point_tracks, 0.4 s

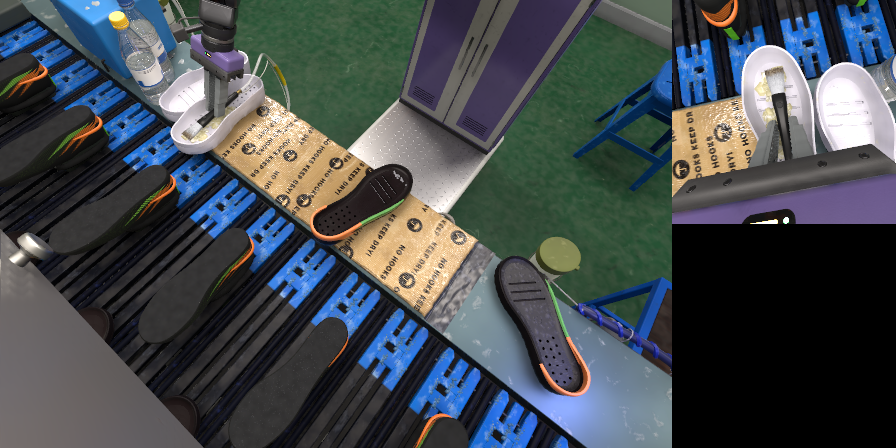R -282 -271 820, -27 66 70, -78 -58 23, 18. Camera 684, 4 -42 -91
0: (216.2, 56.1, 0.735)
1: (220.0, 111.0, 0.815)
2: (208.7, 103.0, 0.824)

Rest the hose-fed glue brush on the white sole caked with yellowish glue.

0: (216.2, 55.2, 0.734)
1: (222.3, 111.9, 0.812)
2: (206.4, 100.7, 0.824)
